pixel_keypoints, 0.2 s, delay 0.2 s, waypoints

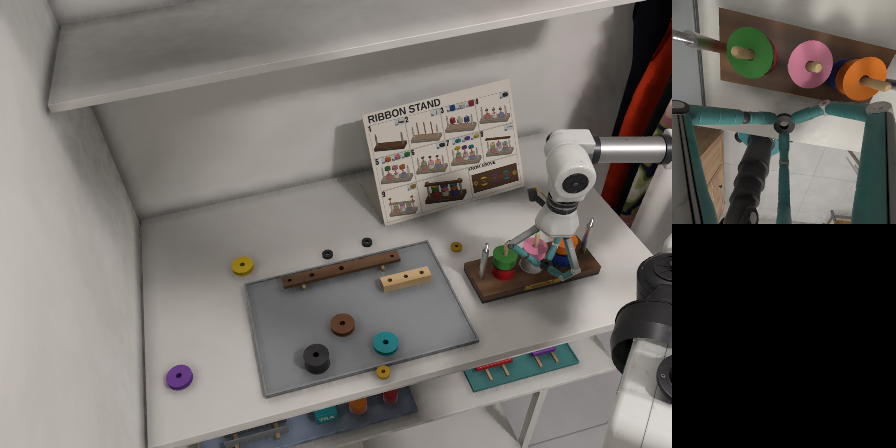R 463 108 1336, 6 71 70, 100 1 -10, 22, tips 0 -17 166, 15 9 167, -15 9 167. Base. Camera 1133, -7 -71 -70

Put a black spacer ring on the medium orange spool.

R745461510727520508739519510t500505498i493496497m508496497 B500500500
